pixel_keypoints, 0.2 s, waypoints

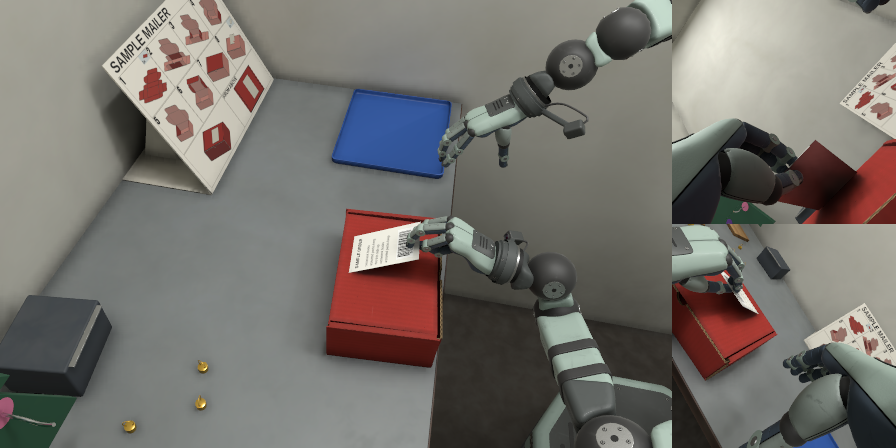R 228 -104 886, -10 68 73, -99 -3 -11, 81, tips 13 -11 103, 18 88 105, 3 90 105, -11 90 102. L 120 27 815, -86 15 48, 45 67 59, 0, tips 13 -36 103, 20 -45 104, 4 -45 104, -9 -36 47. Base. Camera 1504, 2 -68 -73

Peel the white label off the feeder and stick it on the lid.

R659313500t500500500i500502500m500500500r500499500 L657514507581537507577524507t500493497i499505498m500504498r500500500
